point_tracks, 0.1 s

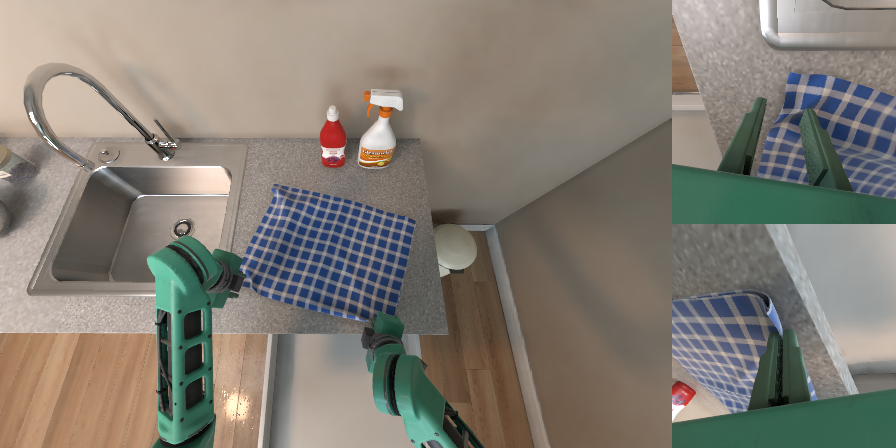R 101 248 630, 0 -1 100, -26 97 1, 2. L -246 156 623, 0 36 93, 26 -90 35, 38. Base. Head 0 69. Camera 847, 0 -36 -93
0: (383.9, 343.8, 0.510)
1: (375.7, 315.9, 0.629)
2: (373.4, 324.3, 0.630)
10: (216.4, 277.1, 0.511)
11: (242.1, 273.5, 0.633)
12: (232.9, 296.0, 0.613)
base: (0.000, 0.000, 0.000)
head: (-0.002, 1.201)

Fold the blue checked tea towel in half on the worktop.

0: (383.9, 343.8, 0.510)
1: (375.9, 315.4, 0.629)
2: (373.3, 324.9, 0.630)
10: (222.0, 273.9, 0.527)
11: (245.5, 272.1, 0.648)
12: (237.6, 291.6, 0.630)
